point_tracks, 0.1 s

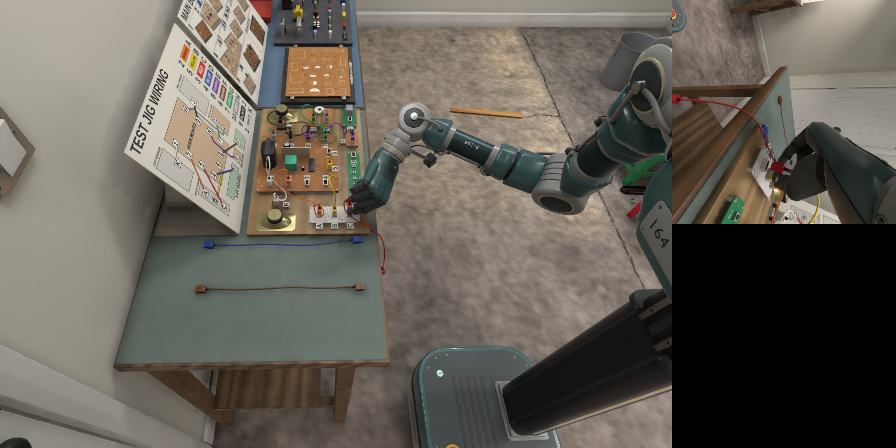R 35 -42 899, -73 43 53, 2 79 -62, 4, tips 15 32 124, 16 58 125, 7 45 63, -10 43 56, -22 42 51. Base. Camera 1550, 1 -57 -82
0: (393.8, 178.1, 0.835)
1: (350.3, 200.4, 0.906)
2: (350.8, 208.5, 0.891)
3: (0.015, 0.032, 0.124)
4: (0.016, 0.058, 0.125)
5: (0.007, 0.045, 0.063)
6: (-0.010, 0.043, 0.056)
7: (-0.022, 0.042, 0.051)
base: (0.000, 0.000, 0.000)

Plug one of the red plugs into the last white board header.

0: (394.6, 178.0, 0.835)
1: (351.0, 201.0, 0.904)
2: (351.5, 207.8, 0.892)
3: (0.016, 0.046, 0.120)
4: (0.018, 0.045, 0.121)
5: (0.007, 0.045, 0.062)
7: (-0.021, 0.042, 0.051)
